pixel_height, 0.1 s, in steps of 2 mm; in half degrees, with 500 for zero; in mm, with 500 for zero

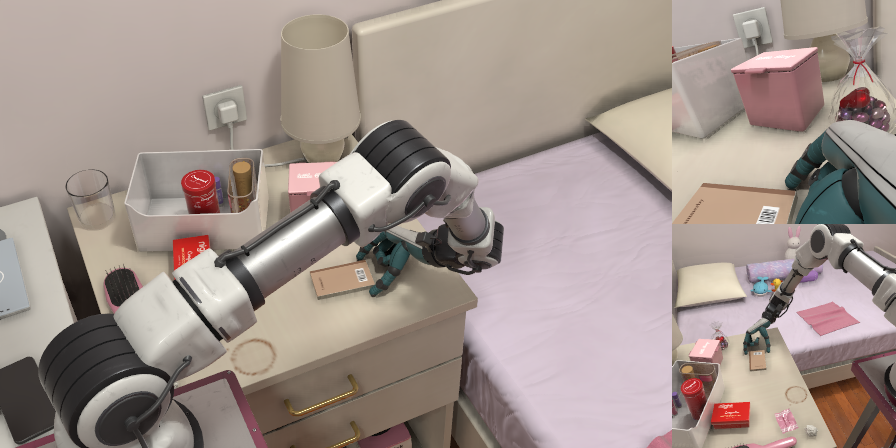R 11 1130 1081, -69 71 -17, -24 0 97, 52, tips 16 1 125, 15 92 125, 6 43 74, -10 40 66. Camera 1823, -3 68 73, 100 4 0

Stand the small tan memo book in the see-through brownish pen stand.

R368270347500500500499t499501500i500499500m500500500r500500500
